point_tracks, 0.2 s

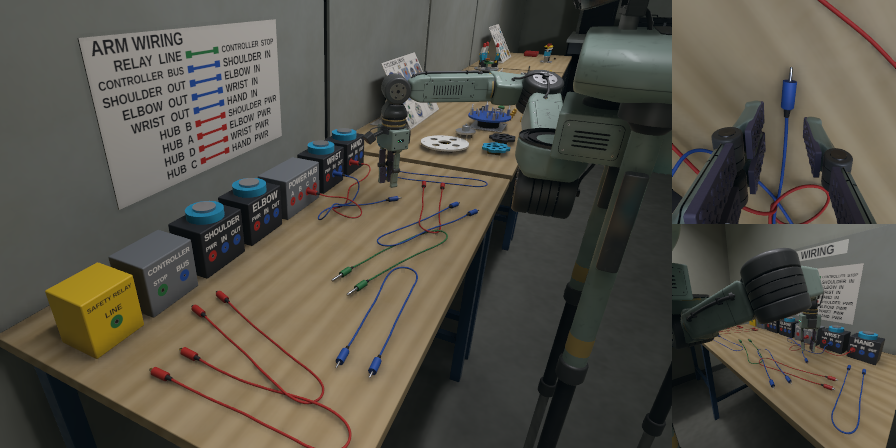R 151 -128 1286, -1 89 46, 41 43 -81, 30. Base. Camera 547, 0 -89 -46
0: (391.7, 135.7, 1.230)
1: (384.5, 174.4, 1.306)
2: (393.5, 180.6, 1.265)
base: (0.000, 0.000, 0.000)

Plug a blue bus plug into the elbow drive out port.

0: (392.4, 136.6, 1.230)
1: (385.6, 175.4, 1.305)
2: (394.6, 181.5, 1.264)
